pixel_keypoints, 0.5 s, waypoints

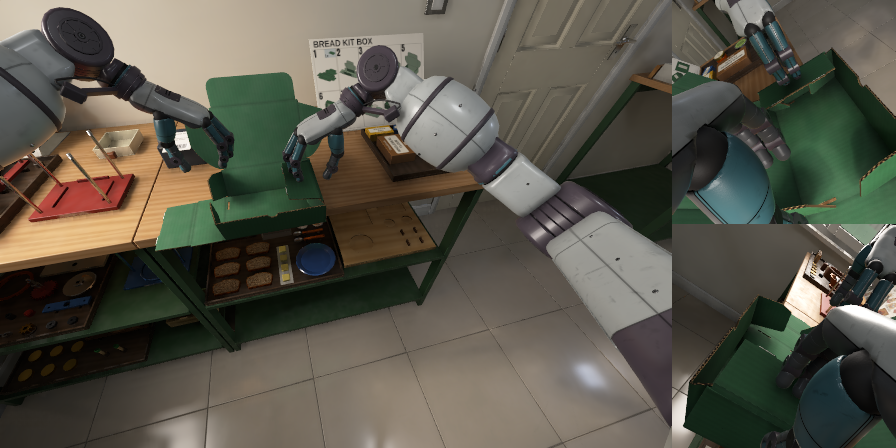R -55 -124 624, -17 71 69, -95 6 -30, 48, tips 21 24 153, 30 92 155, 6 92 155. L -303 -143 587, 0 70 72, -95 21 -21, 60, tips 21 -18 153, 30 -98 155, 6 -101 154. Base. Camera 1318, 0 -69 -73

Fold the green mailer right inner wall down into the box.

R483353505489423503465423506t501501500i500498500m499500499 L343324527350403536382401511t500499500i500501500m500504500 B500500500
